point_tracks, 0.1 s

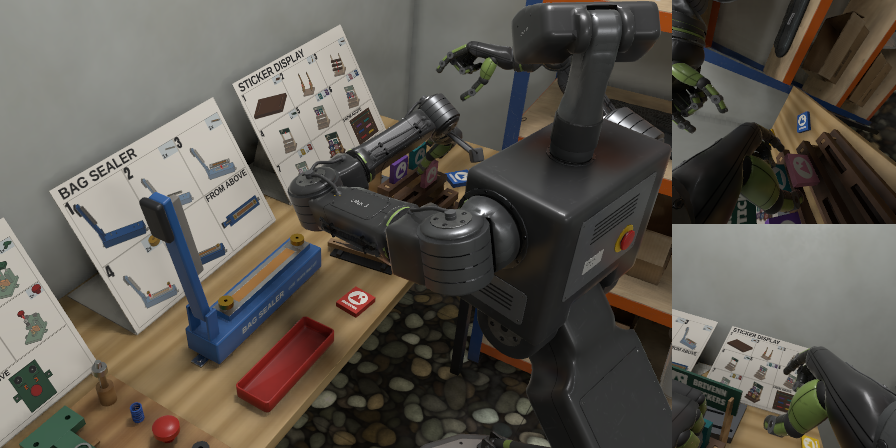R 258 -312 1552, -66 61 43, -63 -77 13, 44, tips 15 7 125, 15 87 126, 6 44 75, -10 40 66, -21 39 59. L 208 -135 1531, -30 55 78, -64 49 -59, 41, tips 15 -8 124, 14 -85 125, 6 -43 73, -10 -41 62, -22 -40 58. Base. Camera 946, 0 -80 -60
0: (494.2, 40.8, 1.500)
1: (462.1, 91.3, 1.548)
2: (443.2, 69.6, 1.556)
3: (0.015, 0.007, 0.125)
4: (0.015, 0.087, 0.126)
5: (0.006, 0.044, 0.075)
6: (-0.010, 0.040, 0.066)
7: (-0.021, 0.039, 0.059)
10: (455.3, 123.7, 1.438)
11: (423.2, 166.6, 1.513)
12: (439.0, 154.3, 1.549)
13: (0.015, -0.008, 0.124)
14: (0.014, -0.085, 0.125)
15: (0.006, -0.043, 0.073)
16: (-0.010, -0.041, 0.062)
17: (-0.022, -0.040, 0.058)
base: (0.000, 0.000, 0.000)

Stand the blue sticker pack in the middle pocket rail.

0: (496.9, 54.1, 1.525)
1: (464.7, 103.7, 1.563)
2: (446.8, 82.8, 1.579)
3: (0.015, 0.006, 0.125)
4: (0.015, 0.087, 0.125)
6: (-0.010, 0.040, 0.067)
10: (454.4, 114.0, 1.405)
11: (422.9, 158.8, 1.481)
12: (438.4, 145.5, 1.517)
14: (0.014, -0.086, 0.125)
15: (0.006, -0.043, 0.074)
16: (-0.010, -0.041, 0.064)
17: (-0.021, -0.040, 0.059)
